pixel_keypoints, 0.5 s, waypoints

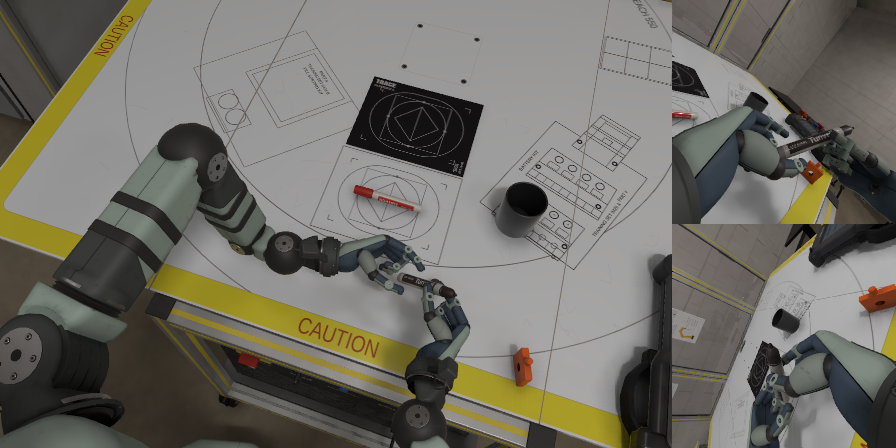R 147 97 825, -26 -89 36, 82 -1 57, 5, tips 13 27 104, 13 51 106, 6 38 53, -8 36 47. L 113 83 877, 74 60 -30, -67 66 -35, 24, tips 13 -14 105, 12 -65 106, 5 -37 61, -9 -34 55. Camera 944, 0 -48 -88

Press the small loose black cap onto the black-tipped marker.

R626715501592598504602596500t501508498i501492498m500500500r500500500 L504494518550577526568547527t500500500m500500500r500500500
